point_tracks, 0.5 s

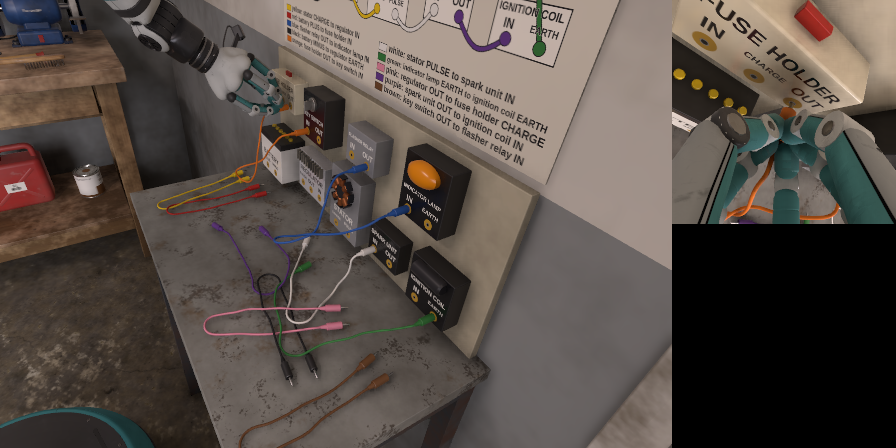R -129 -253 881, 71 37 60, 26 64 -72, 7, tips 0 -11 146, 8 -3 145, 7 9 146, -5 11 146, -11 -5 146. Base. Camera 553, 5 -80 -59
0: (223.4, 68.4, 0.810)
1: (272.2, 99.5, 0.891)
2: (274.3, 105.2, 0.871)
3: (0.000, -0.011, 0.146)
4: (0.008, -0.003, 0.145)
5: (0.007, 0.009, 0.146)
6: (-0.005, 0.011, 0.146)
7: (-0.011, -0.005, 0.146)
base: (0.000, 0.000, 0.000)

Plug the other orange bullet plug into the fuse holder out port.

0: (223.2, 70.7, 0.811)
1: (271.7, 100.0, 0.896)
2: (274.7, 108.3, 0.868)
3: (0.000, -0.017, 0.147)
4: (0.017, -0.005, 0.146)
5: (0.010, 0.014, 0.146)
6: (-0.011, 0.015, 0.147)
7: (-0.018, -0.005, 0.146)
